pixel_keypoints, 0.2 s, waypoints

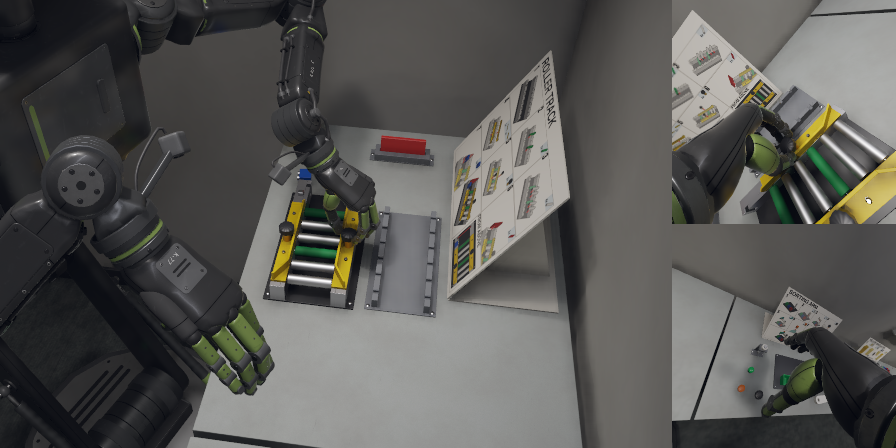R -125 123 759, -1 72 70, 89 33 -33, 96, tips 15 -12 123, 21 106 124, 4 106 125, -13 107 122, -28 104 102. L 22 13 1294, -2 71 70, -92 -29 27, 20, tips 15 -29 124, 24 -64 125, 6 -65 125, -10 -40 62, -21 -40 55. Base. Camera 991, 1 -72 -70

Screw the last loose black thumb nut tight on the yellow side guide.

R365558500334643500425708500 L513433500505504501516515500t501488496i499509497m500506498r500500497l500501499 B500500500
